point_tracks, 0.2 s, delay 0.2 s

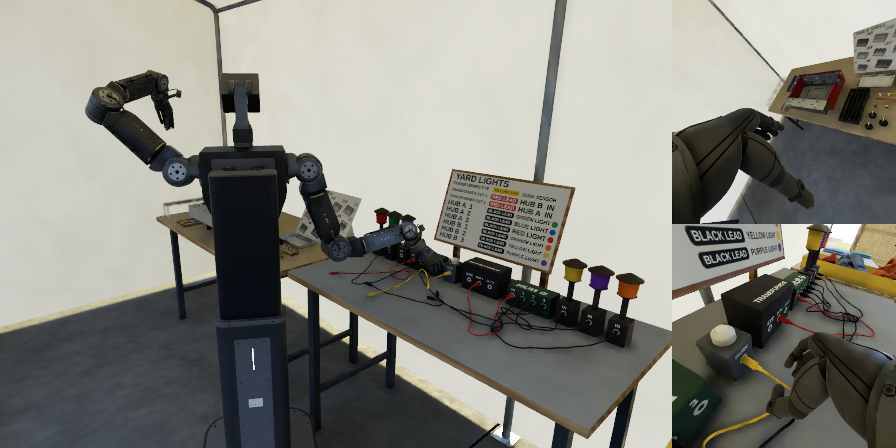R 396 177 1790, 28 72 63, 69 31 -66, 15, tips 14 20 90, 14 59 92, 6 37 62, -8 34 55, -18 33 50. L -674 -391 1819, 0 96 28, 17 28 -95, 81, tips 13 10 103, 18 -89 104, 3 -90 105, -11 -90 102, -24 -88 86. Base. Camera 1570, 0 -96 -28
0: (430.2, 246.6, 1.714)
1: (430.9, 265.8, 1.802)
2: (438.3, 269.1, 1.779)
3: (0.014, 0.020, 0.090)
4: (0.014, 0.059, 0.092)
5: (0.006, 0.037, 0.062)
6: (-0.008, 0.034, 0.055)
7: (-0.018, 0.033, 0.050)
10: (165.1, 95.4, 1.786)
11: (165.9, 127.2, 1.772)
12: (170.5, 125.4, 1.867)
13: (0.013, 0.010, 0.103)
14: (0.018, -0.089, 0.104)
15: (0.003, -0.090, 0.105)
16: (-0.011, -0.090, 0.102)
17: (-0.024, -0.088, 0.086)
base: (0.000, 0.000, 0.000)

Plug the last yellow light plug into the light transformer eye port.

0: (423.3, 247.6, 1.700)
1: (420.6, 266.8, 1.789)
2: (429.1, 269.1, 1.773)
3: (0.014, 0.019, 0.090)
10: (164.9, 95.4, 1.785)
11: (165.8, 127.2, 1.771)
12: (170.4, 125.4, 1.867)
